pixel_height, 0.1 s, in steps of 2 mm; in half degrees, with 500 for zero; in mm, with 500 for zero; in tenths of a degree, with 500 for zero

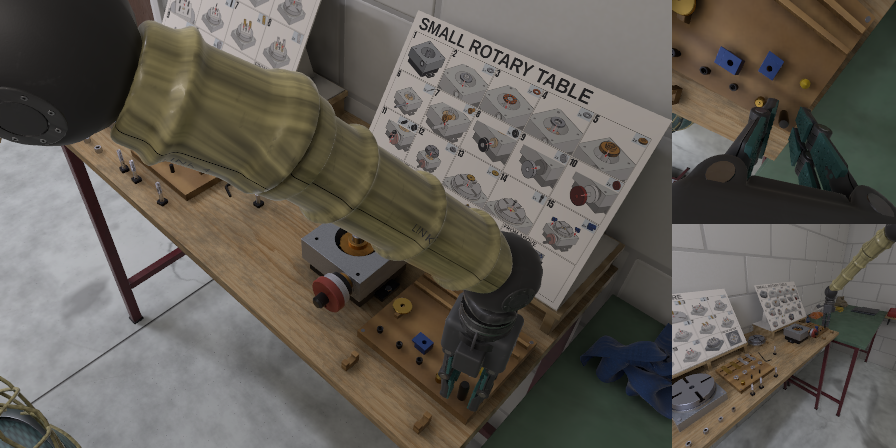R 175 734 422, 0 100 0, 87 0 -50, 26. Base. Camera 1650, 0 71 70, 100 0 0

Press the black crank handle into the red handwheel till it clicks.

R466384456500500500500 B500500500
